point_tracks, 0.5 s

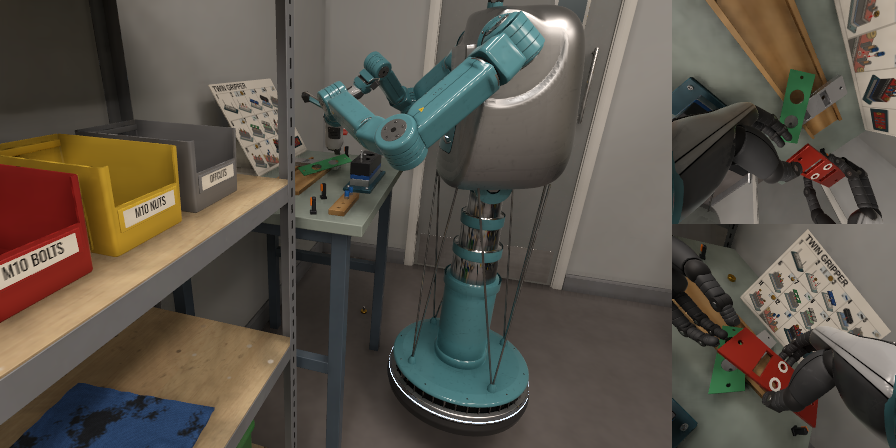R 19 -318 1392, -3 93 38, -99 -8 12, 52, tips 15 13 124, 24 80 125, 6 80 125. L 3 -275 1295, 14 -27 95, 4 -96 -28, 35, tips 15 -22 124, 24 -72 125, 6 -72 125. Base. Camera 1210, 3 -93 -37
0: (342.0, 89.0, 1.347)
1: (351.4, 127.6, 1.388)
2: (329.9, 126.3, 1.396)
3: (0.015, 0.013, 0.124)
4: (0.024, 0.080, 0.125)
5: (0.006, 0.080, 0.125)
10: (329.8, 136.3, 1.181)
11: (336.3, 124.2, 1.287)
12: (335.5, 142.5, 1.303)
13: (0.015, -0.022, 0.124)
14: (0.024, -0.072, 0.125)
15: (0.006, -0.072, 0.125)
base: (0.000, 0.000, 0.000)

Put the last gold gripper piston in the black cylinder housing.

0: (342.1, 88.9, 1.347)
1: (349.3, 127.3, 1.389)
2: (332.1, 126.3, 1.396)
3: (0.016, 0.022, 0.123)
4: (0.024, 0.077, 0.125)
5: (0.006, 0.077, 0.125)
10: (330.1, 136.0, 1.186)
11: (336.6, 124.0, 1.293)
12: (335.8, 142.1, 1.308)
15: (0.006, -0.073, 0.125)
